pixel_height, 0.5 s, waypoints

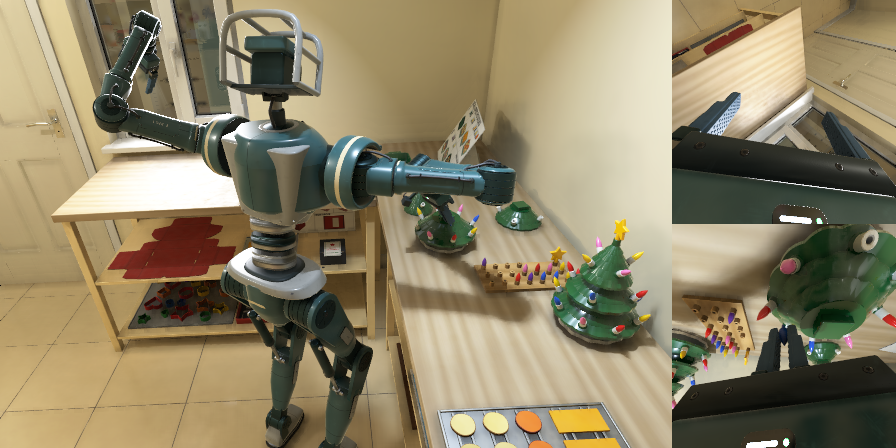R 318 707 1197, 48 88 4, -32 13 94, 11. L -663 296 1490, -51 77 39, -66 -64 40, 110. Base. Camera 835, -2 51 86, 100 5 0

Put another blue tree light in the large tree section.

R413212124495477483497 L136076538 B500500500
